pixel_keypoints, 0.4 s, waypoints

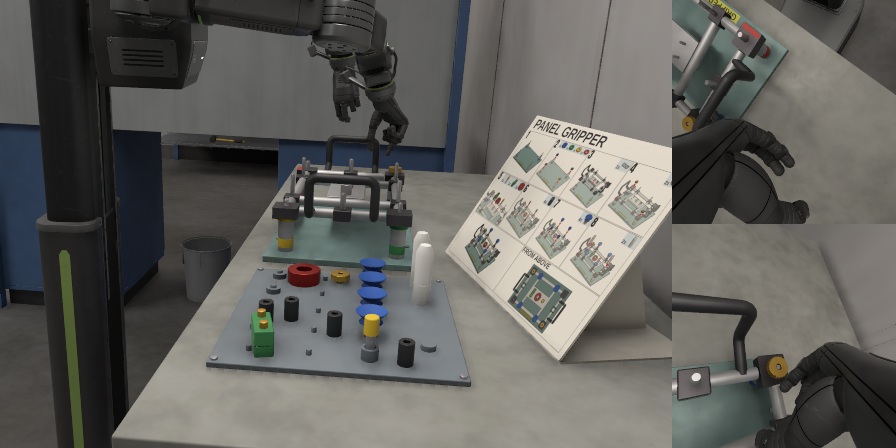R 97 -165 1349, -25 96 12, 75 12 65, 26, tips 13 12 105, 13 66 105, 5 36 62, -8 34 55, -18 33 50. L 25 -289 1574, 20 48 85, 6 -87 48, 32, tips 12 -17 104, 20 -61 106, 5 -62 105, -8 -34 55, -18 -33 50. Base. Camera 364, 5 -96 -28

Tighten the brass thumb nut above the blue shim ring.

R557303512547384511554386516t500502500i500499500m500500501r499500500l500500501 L499282500 B500500500
